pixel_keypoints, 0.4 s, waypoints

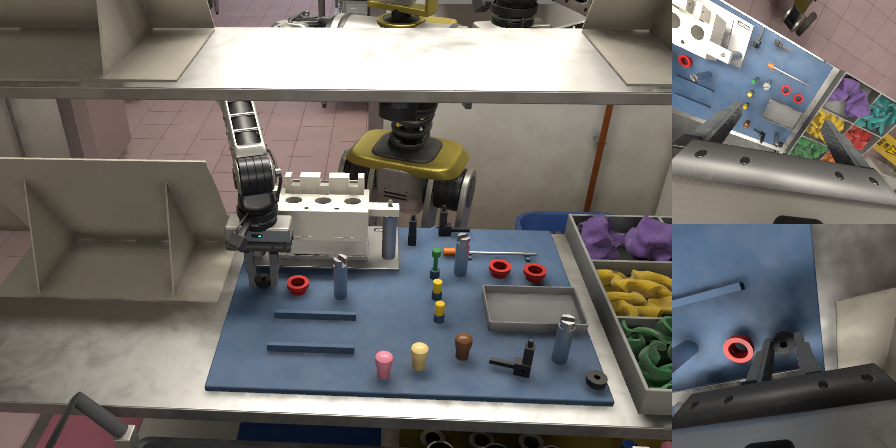R -130 97 1186, 1 84 54, -100 -3 6, 29. L 273 -207 1078, 2 84 54, 99 -10 13, 110. Base. Camera 1637, -2 -84 -54

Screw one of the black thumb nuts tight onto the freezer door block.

R422378437440473442416475439 L674200500 B500500500
